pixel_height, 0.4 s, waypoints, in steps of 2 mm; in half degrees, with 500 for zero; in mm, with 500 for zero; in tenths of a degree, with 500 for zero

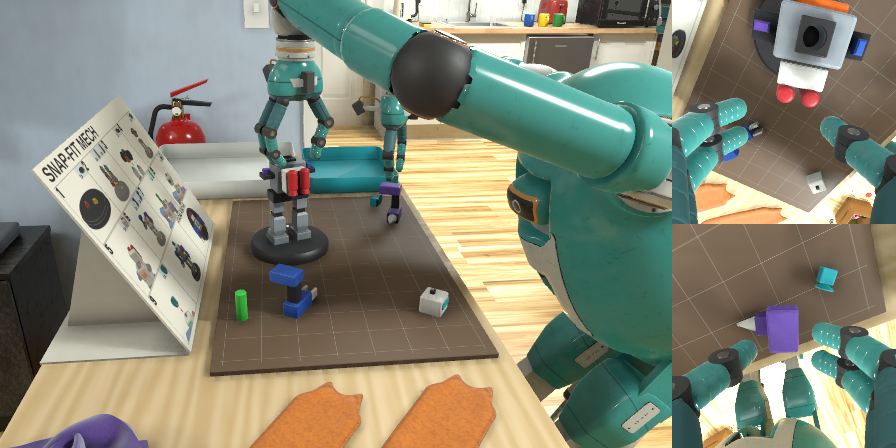R 115 359 1086, 1 100 0, 24 0 97, 40, tips 0 -29 145, 12 28 146, -12 28 147. L -61 267 879, -1 100 -1, 81 1 58, 54, tips 0 36 145, 12 -35 146, -12 -35 146. Base. Camera 1302, 0 41 91, 100 -1 0

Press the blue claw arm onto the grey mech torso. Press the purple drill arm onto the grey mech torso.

R391167471500500500503t500498501i500501500m500502500 L290184506500478499501t500500500i500499500m500500500
